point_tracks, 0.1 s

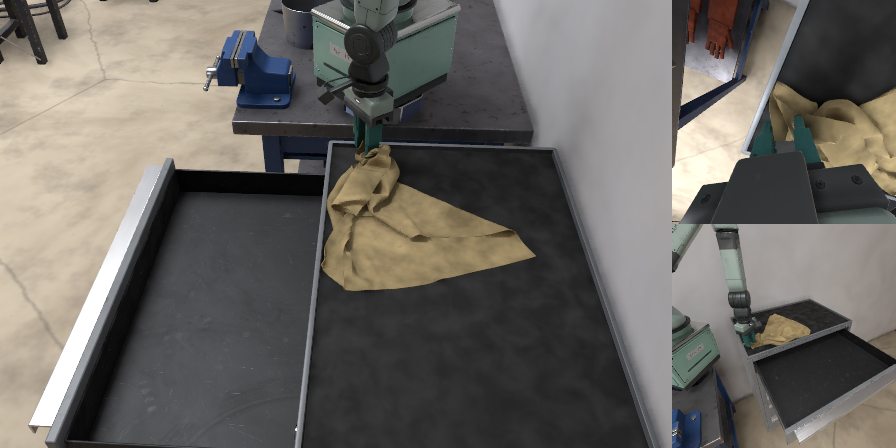R 61 -157 1205, 0 73 68, 53 58 -62, 26. Camera 850, 0 -73 -68
0: (367.9, 89.8, 1.124)
1: (359.5, 137.6, 1.220)
2: (372.6, 149.3, 1.191)

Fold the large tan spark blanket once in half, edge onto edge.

0: (368.5, 77.7, 1.104)
1: (359.8, 126.9, 1.201)
2: (373.1, 138.7, 1.173)
